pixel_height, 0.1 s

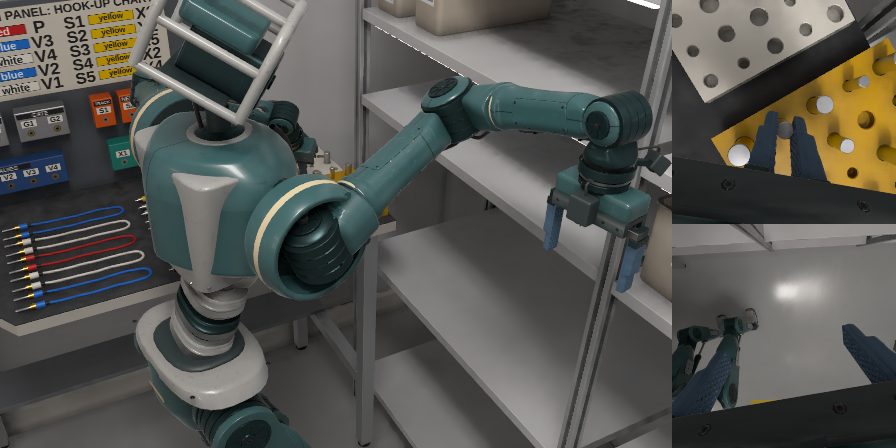R 336 570 796, 0 100 0, 59 0 -81, 110. L -99 859 1581, 12 91 41, 96 0 -27, 14. Base. Camera 936, 0 54 84, 100 1 0

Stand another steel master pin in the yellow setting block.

R585260365 L298174073500500500486 B500500500
